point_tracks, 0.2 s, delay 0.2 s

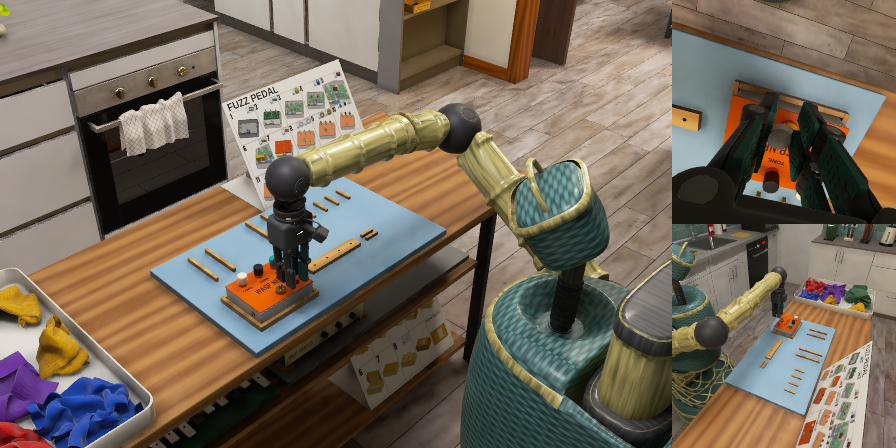R -91 103 1553, 0 82 57, -71 40 -58, 22. Base. Camera 1080, 0 -83 -57
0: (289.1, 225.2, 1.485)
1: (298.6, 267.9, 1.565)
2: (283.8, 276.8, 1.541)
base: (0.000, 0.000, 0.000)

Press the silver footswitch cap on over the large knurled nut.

0: (287.2, 233.5, 1.478)
1: (292.8, 278.5, 1.552)
2: (285.7, 282.7, 1.540)
